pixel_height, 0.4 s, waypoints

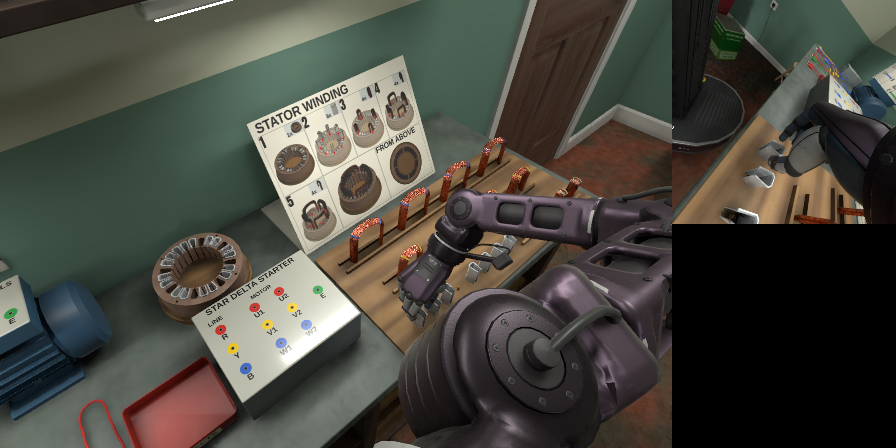R 125 616 347, 0 100 -1, -78 -1 -62, 13, tips 13 21 104, 13 58 105, 6 37 63, -8 34 55, -18 32 50. Base. Camera 674, -3 74 67, 100 4 0

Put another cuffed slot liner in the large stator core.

R419311052500502500499t500500500i500499499m500499499r500500500l500501500 B500500500
